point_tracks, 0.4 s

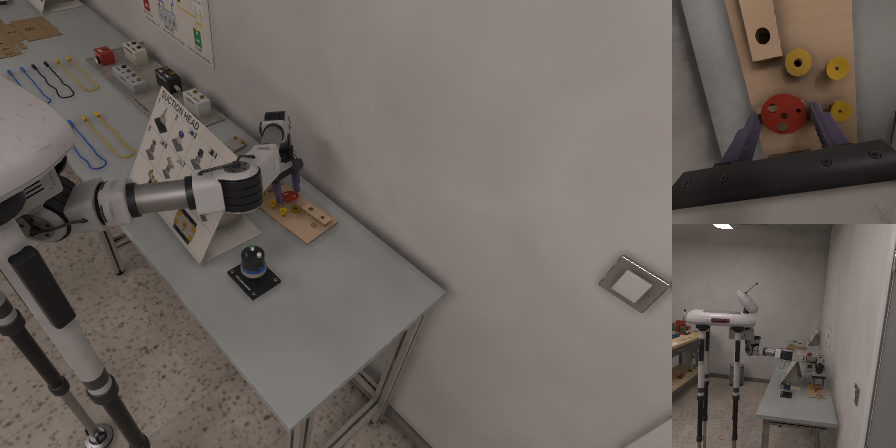R -143 -92 1352, 8 80 60, -63 50 -59, 63. Base. Camera 935, 10 -70 -71
0: (281.3, 156.8, 1.281)
1: (296.6, 186.2, 1.376)
2: (277.4, 198.8, 1.328)
base: (0.000, 0.000, 0.000)

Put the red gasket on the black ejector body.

0: (281.3, 156.8, 1.280)
1: (294.9, 187.3, 1.372)
2: (279.3, 197.5, 1.332)
